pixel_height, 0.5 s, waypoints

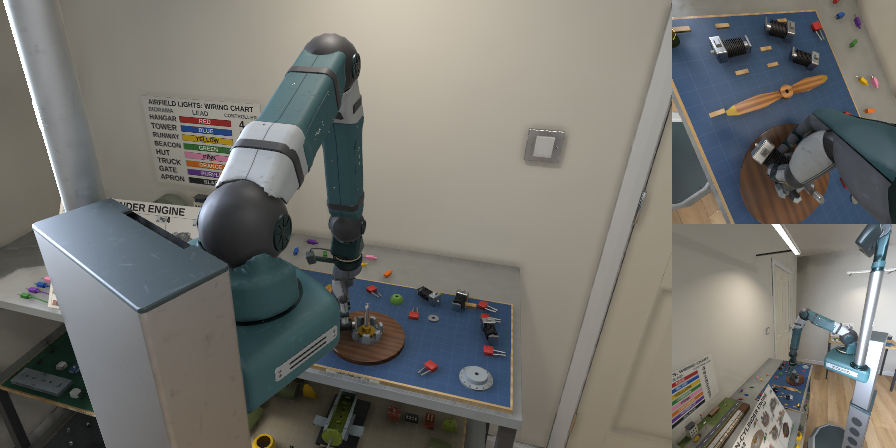R 13 726 906, 9 82 -56, -9 57 82, 10, tips 15 29 124, 15 63 125, 6 45 62. Base. Camera 794, 0 47 89, 100 1 0

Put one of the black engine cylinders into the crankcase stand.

R343320065500500500490t502520494i503482494m500500500 B500500500
